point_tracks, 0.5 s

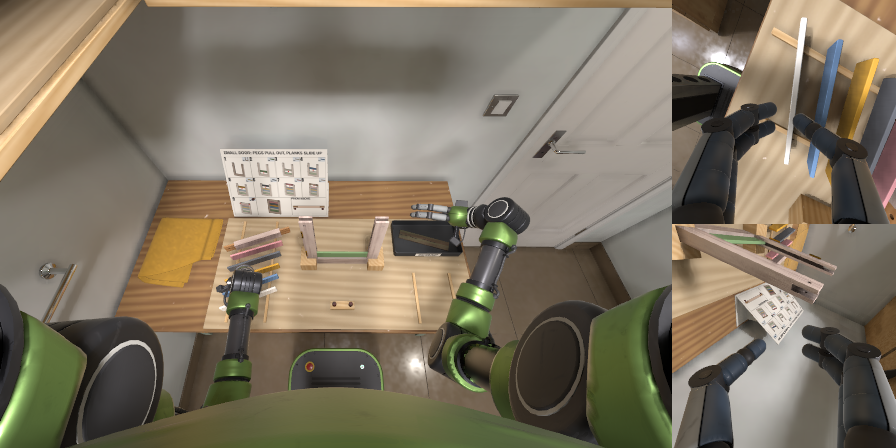R 249 -34 825, -88 -11 46, -45 -12 -89, 39, tips 0 -29 145, 12 28 146, -12 27 146. L -301 246 939, -15 61 78, -38 -76 53, 18, tips 0 19 146, 12 -16 146, -12 -17 147. Base. Head 0 60. Camera 1042, 0 -49 -87
0: (460.3, 215.8, 0.769)
1: (418.8, 213.3, 0.851)
2: (415.2, 210.3, 0.798)
3: (0.000, -0.029, 0.145)
4: (0.012, 0.028, 0.146)
5: (-0.012, 0.027, 0.146)
10: (244.0, 278.3, 0.846)
11: (246.7, 289.2, 0.949)
12: (248.9, 299.0, 0.929)
13: (0.000, 0.019, 0.146)
14: (0.012, -0.016, 0.146)
15: (-0.012, -0.017, 0.147)
base: (0.000, 0.000, 0.000)
head: (0.000, 1.052)

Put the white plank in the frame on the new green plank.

0: (460.3, 215.8, 0.769)
1: (418.8, 213.4, 0.851)
2: (415.2, 210.3, 0.798)
3: (0.000, -0.029, 0.146)
4: (0.012, 0.028, 0.147)
5: (-0.012, 0.028, 0.147)
10: (242.1, 279.8, 0.865)
11: (244.6, 290.1, 0.968)
12: (246.8, 299.8, 0.948)
head: (0.001, 1.052)
